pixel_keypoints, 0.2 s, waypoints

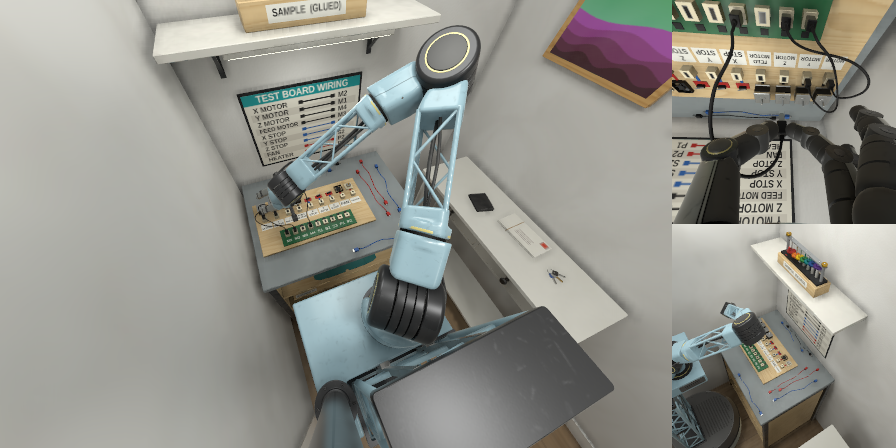R -208 -108 906, -25 -2 97, -93 30 -23, 8, tips 0 -19 176, 30 94 176, 0 12 177, -30 95 176. Base. Camera 900, 0 -54 -84

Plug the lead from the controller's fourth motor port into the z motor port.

R448455509449456505446458509t500513495i500500499m500480491 B500500500
